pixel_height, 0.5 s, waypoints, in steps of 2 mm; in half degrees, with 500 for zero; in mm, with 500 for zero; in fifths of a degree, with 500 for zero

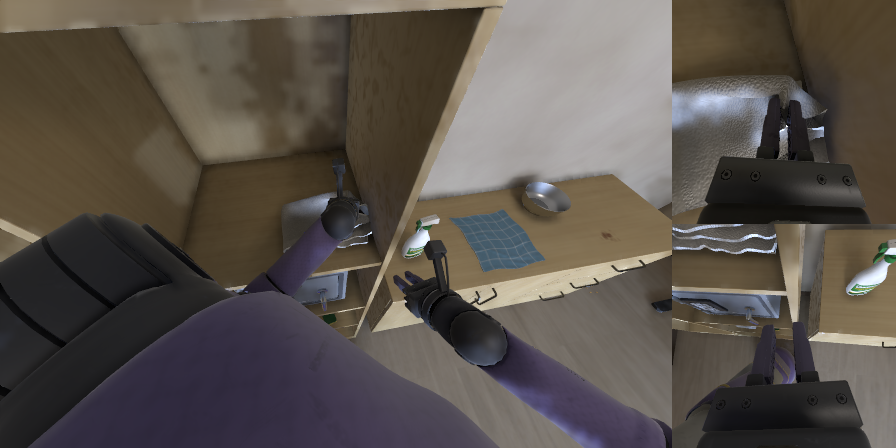R 141 447 172, -25 66 70, 94 0 34, 17. L 27 442 379, 14 59 79, 99 -5 -13, 7. Head 35 55. Camera 1748, 0 82 57, 100 0 0

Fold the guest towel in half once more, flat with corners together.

R403278650 L341207649496500501499
